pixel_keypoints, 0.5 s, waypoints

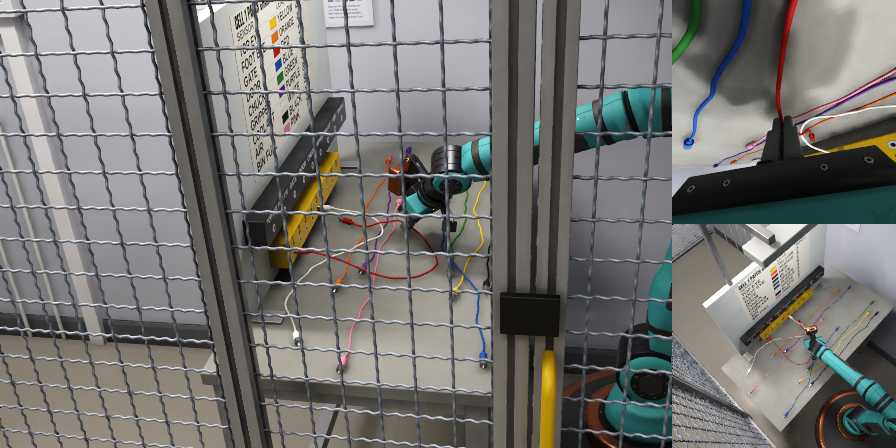R 163 2 1836, -34 51 79, -74 37 -56, 3. Camera 901, -9 -88 -47

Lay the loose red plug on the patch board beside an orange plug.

R592454498577491502562503495
